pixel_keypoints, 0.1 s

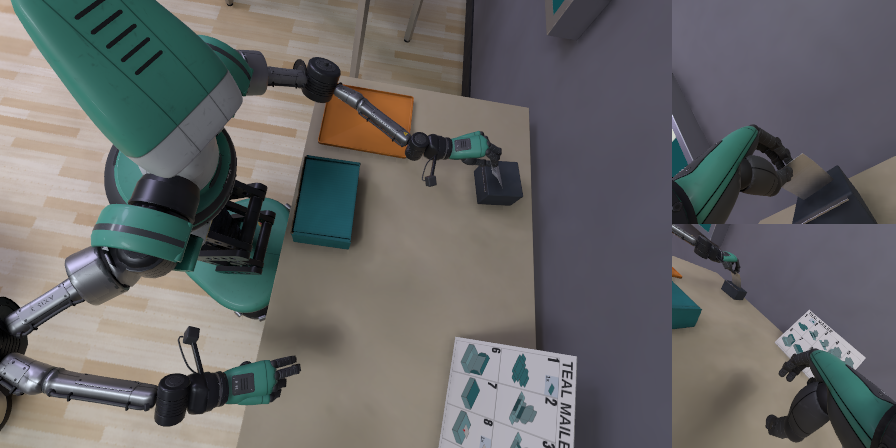R -128 310 737, 27 24 93, 95 -20 -23, 57, tips 15 11 124, 24 82 126, 7 83 126, -10 40 67, -21 39 60. L 432 -171 948, 75 24 61, -66 23 72, 0, tips 16 -44 123, 24 -56 124, 6 -55 124, -10 -42 57, -22 -42 51. Base. Camera 1756, 5 -33 -94

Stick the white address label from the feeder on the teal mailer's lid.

R413724500424713501458707499t500500500i500500499r500500499l500500500 L627374473646401476653397475t502489496i499506498m500506497r500500500l500500500 B500500500
